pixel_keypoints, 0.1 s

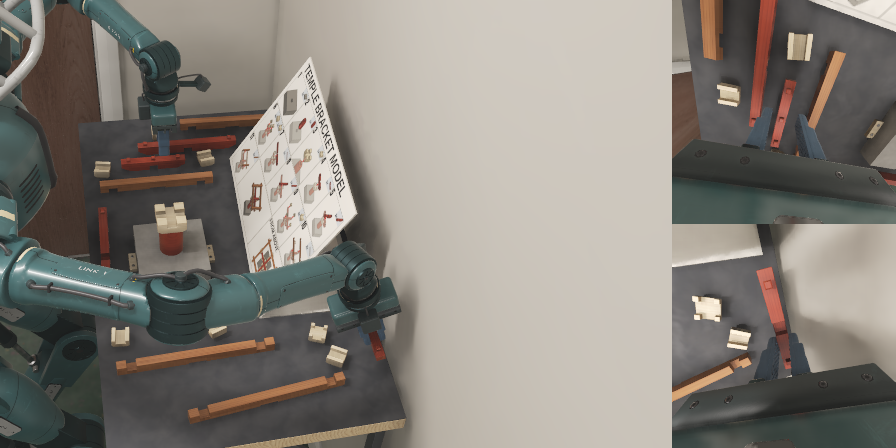R 64 191 1596, 19 61 77, 95 -32 1, 15. L -352 -165 1876, -11 68 73, 22 73 -64, 34. Base. Camera 2200, 11 -68 -73

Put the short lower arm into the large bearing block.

R519608494523669495539661495 L326310500
